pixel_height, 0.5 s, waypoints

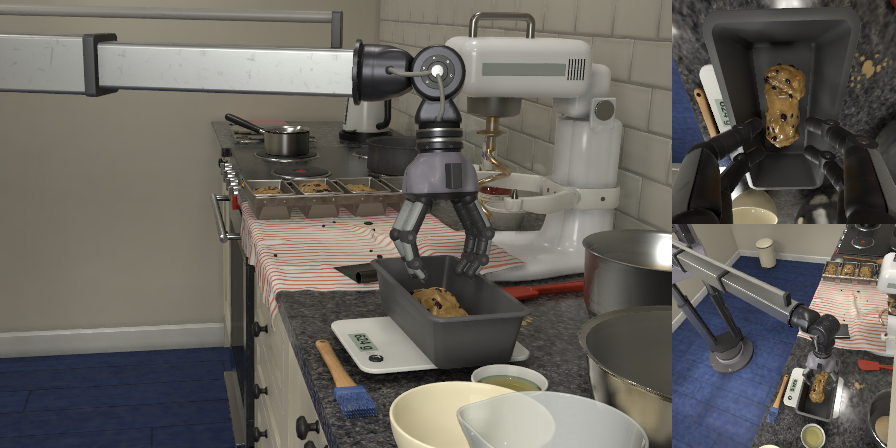R 144 321 1055, 5 98 -19, 97 0 26, 46, tips 18 -31 146, 18 31 147, -18 31 147, -18 -31 146. Camera 426, 1 24 97, 100 -2 0

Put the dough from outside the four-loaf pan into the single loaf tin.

R442252126500500500499t500500500i500500499m500500500r500500500
